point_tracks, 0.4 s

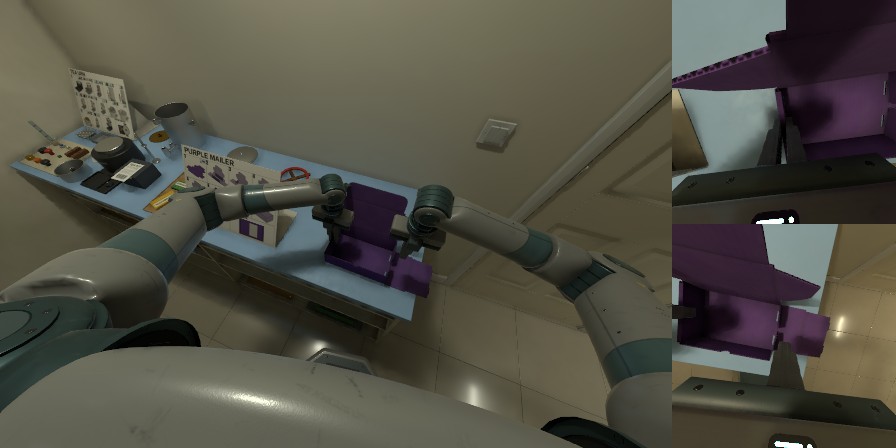R 210 93 694, 3 51 86, 94 28 -19, 0. L -8 53 835, 1 57 82, 92 31 -23, 9. Base. Head 12 54. Camera 765, 0 -59 -81
0: (413.5, 235.3, 0.591)
1: (399.6, 252.1, 0.696)
2: (406.0, 254.1, 0.692)
10: (332.0, 218.3, 0.736)
11: (336.4, 238.6, 0.831)
12: (329.3, 236.1, 0.838)
base: (0.000, 0.000, 0.000)
head: (0.209, 0.941)

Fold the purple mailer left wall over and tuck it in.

0: (439.2, 245.9, 0.628)
1: (422.6, 263.6, 0.727)
2: (429.1, 265.8, 0.723)
10: (330.1, 217.8, 0.744)
11: (333.9, 237.8, 0.840)
12: (327.9, 235.7, 0.846)
head: (0.206, 0.940)
